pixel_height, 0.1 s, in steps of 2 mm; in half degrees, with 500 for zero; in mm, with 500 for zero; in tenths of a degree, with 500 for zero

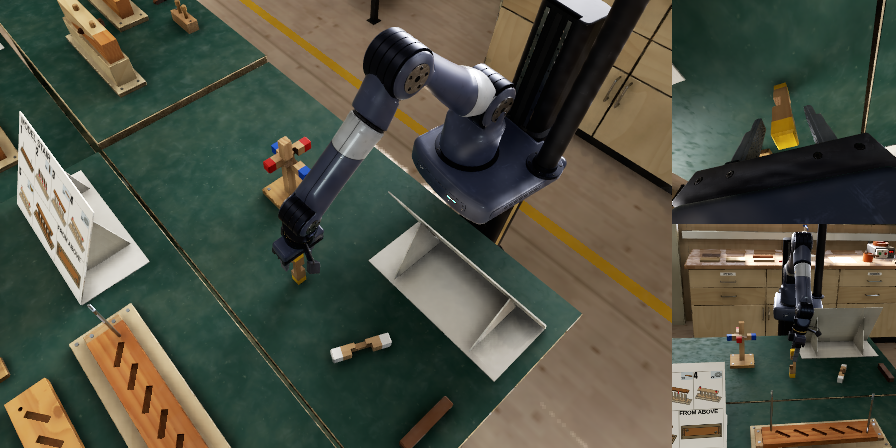R -99 1007 584, -11 99 13, -76 0 -65, 58. Base. Camera 1902, 0 83 56, 100 0 0

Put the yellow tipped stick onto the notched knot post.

R296257447513500511500 B500500500
